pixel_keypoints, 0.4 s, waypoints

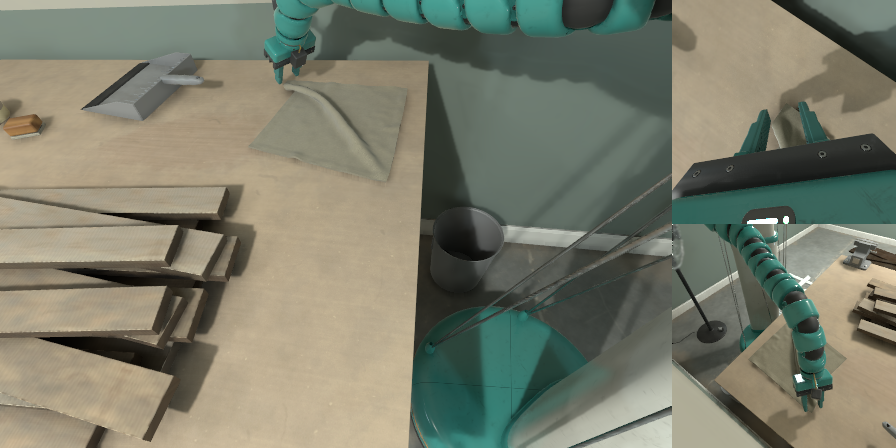R -123 -380 903, -20 26 95, 79 -52 31, 40. Camera 1318, -9 -61 -79

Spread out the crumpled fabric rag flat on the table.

R454190454438262449455245459
